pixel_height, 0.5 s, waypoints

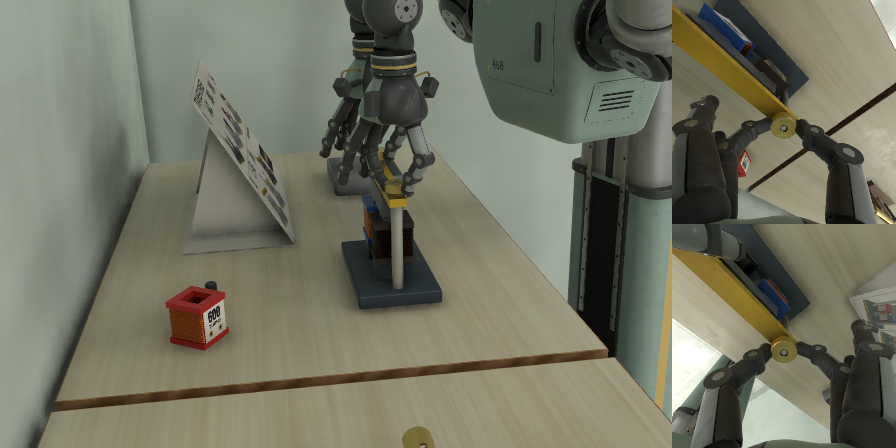R 48 338 1249, 1 100 1, -86 1 51, 23, tips 0 -21 144, 23 81 144, 0 20 146, -23 81 144. L 67 337 1078, 0 100 1, 72 1 -70, 22, tips 0 21 144, 23 -79 145, 0 -19 146, -23 -79 145. Base. Camera 517, -2 34 94, 100 5 0

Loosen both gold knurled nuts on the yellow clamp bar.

R375149179499444500505t500497500i500500500m500503500r500500500 L394180181500445500505t500503500i500500500m500497500r500500500 B500500500
